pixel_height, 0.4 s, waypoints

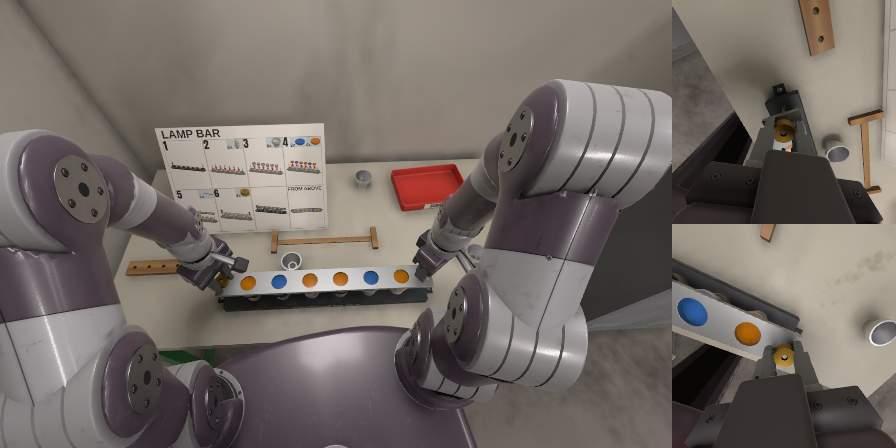R 210 629 291, -1 100 1, 78 0 62, 27. L -261 631 267, 0 100 -1, 46 0 89, 27. Base. Camera 741, 0 83 56, 100 0 0

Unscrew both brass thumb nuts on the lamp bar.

R426271113499401498473 L221280111500400501473 B500500500
